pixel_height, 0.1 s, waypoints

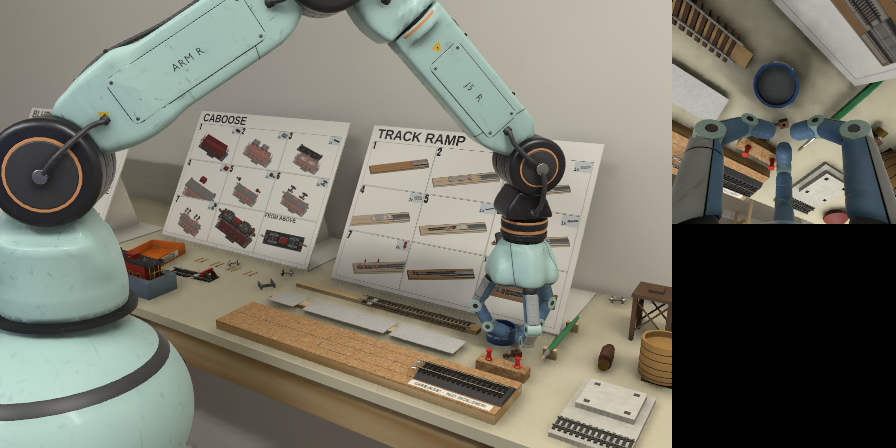R 243 425 829, 1 100 0, 89 0 -46, 18, tips 0 -19 132, 14 8 131, -14 8 131. Base. Camera 451, -1 29 96, 100 2 0

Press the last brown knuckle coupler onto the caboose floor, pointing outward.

R514349009500509500502t500501501i502501501m499501501 B500500500
